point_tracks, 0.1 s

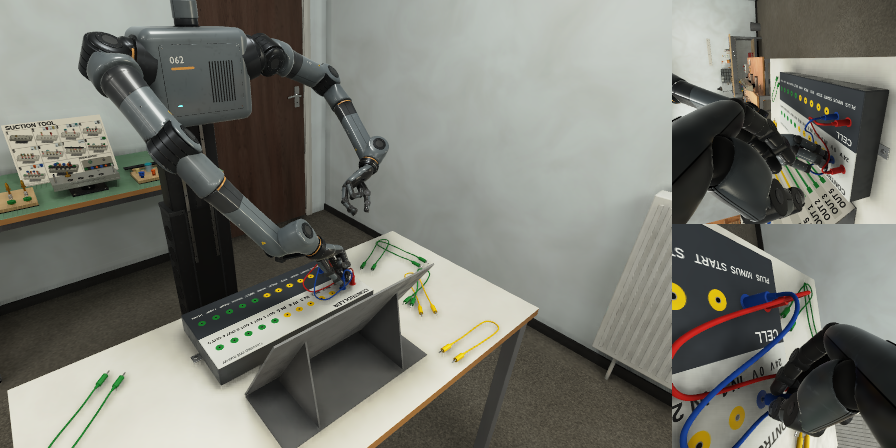R 14 161 1156, 47 86 21, 35 -39 85, 2, tips 17 39 123, 24 58 124, 6 58 125, -14 43 56. L 74 -47 1255, 23 92 -30, 95 -14 30, 25, tips 17 -26 123, 25 -67 125, 6 -67 124, -13 -40 67. Base. Camera 763, 2 -89 -46
0: (320.3, 243.4, 1.131)
1: (338.7, 280.9, 1.146)
2: (341.3, 276.9, 1.166)
3: (0.017, 0.039, 0.123)
4: (0.024, 0.058, 0.124)
5: (0.006, 0.058, 0.125)
6: (-0.014, 0.043, 0.056)
10: (349.6, 173.8, 1.291)
11: (365.4, 207.0, 1.262)
12: (352.1, 208.8, 1.248)
13: (0.017, -0.026, 0.123)
14: (0.025, -0.067, 0.125)
15: (0.006, -0.067, 0.124)
16: (-0.013, -0.040, 0.067)
base: (0.000, 0.000, 0.000)

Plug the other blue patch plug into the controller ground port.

0: (320.5, 244.8, 1.132)
1: (339.0, 282.0, 1.149)
2: (341.4, 278.5, 1.166)
3: (0.020, 0.064, 0.113)
4: (0.024, 0.046, 0.120)
5: (0.006, 0.044, 0.118)
6: (-0.013, 0.042, 0.057)
10: (349.8, 173.9, 1.291)
11: (365.6, 207.2, 1.261)
12: (352.3, 208.9, 1.248)
13: (0.017, -0.025, 0.123)
